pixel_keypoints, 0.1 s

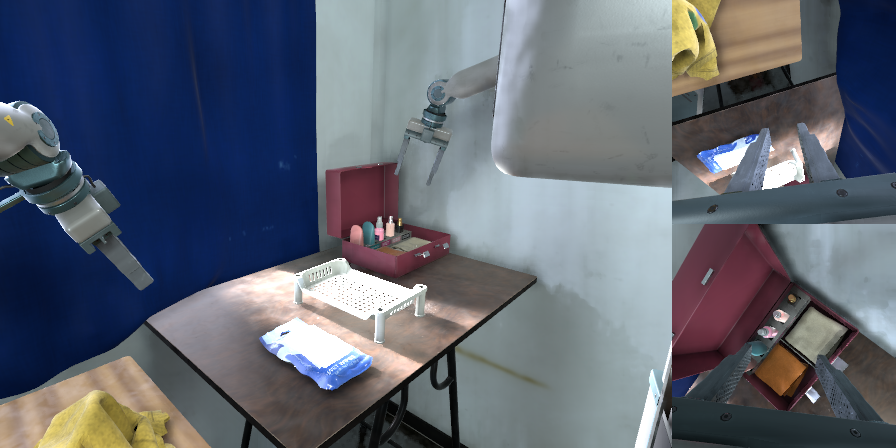R 241 -150 1258, -23 85 48, 93 34 -15, 91. L -319 77 644, 18 67 72, -68 -44 58, 39. Base. Camera 461, 1 -96 -27

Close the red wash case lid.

R585362498553407492590424507 L254495500294557500308584500 B500500500
